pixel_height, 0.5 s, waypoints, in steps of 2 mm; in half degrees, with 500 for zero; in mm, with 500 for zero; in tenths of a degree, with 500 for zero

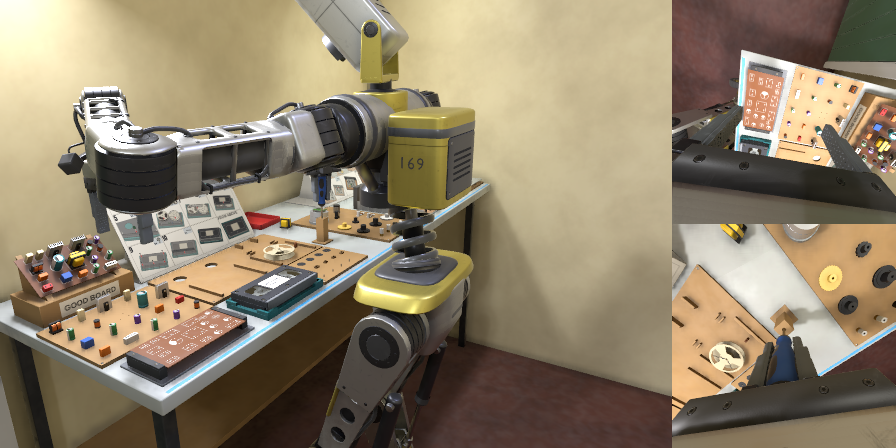R -50 363 1439, 0 100 0, 89 0 46, 25. L -371 261 826, 0 100 0, -84 0 54, 110. Base. Camera 1304, -1 30 95, 100 2 0

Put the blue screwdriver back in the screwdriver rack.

R321198467500500500525 L123230522500499500500 B500500500
